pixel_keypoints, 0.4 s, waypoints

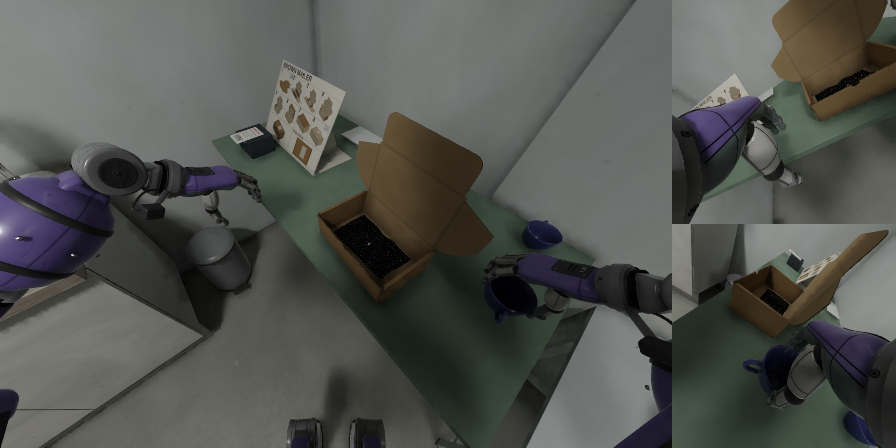R 343 141 438, 0 63 78, -57 -64 52, 71, tips 15 7 124, 21 92 125, 4 94 126, -13 89 122. L -218 -34 511, 12 53 84, -70 64 -31, 73, tips 15 -3 124, 21 -91 125, 4 -91 125, -12 -91 122. Base. Head 0 51. Camera 1370, 0 -63 -77

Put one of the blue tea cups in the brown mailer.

R674557464656627481617583458t500519499i499489501m500493500r501497500 L374419500386496498422457502t500500500i500500500m500500500r500500500 B500500500
